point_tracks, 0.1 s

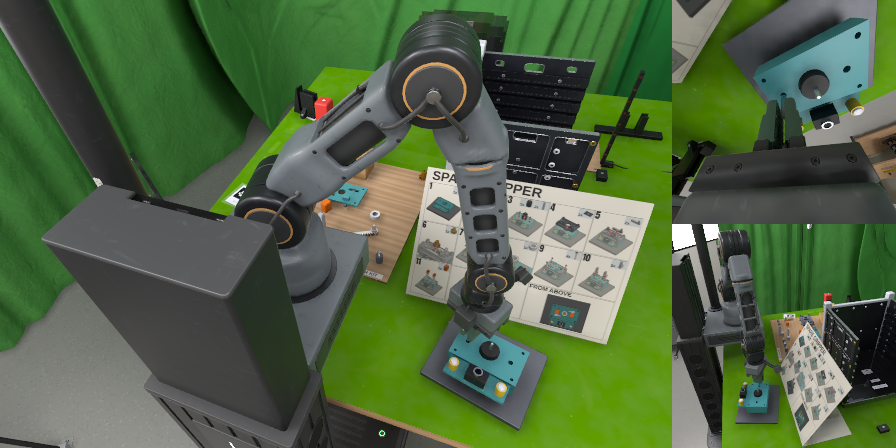R 258 198 819, 7 70 71, 64 51 -58, 7. Base. Camera 851, -7 -70 -71
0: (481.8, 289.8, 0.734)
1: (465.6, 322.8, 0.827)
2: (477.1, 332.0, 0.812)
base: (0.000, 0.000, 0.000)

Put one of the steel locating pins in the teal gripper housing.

0: (481.2, 290.1, 0.735)
1: (466.5, 324.1, 0.826)
2: (475.1, 331.0, 0.815)
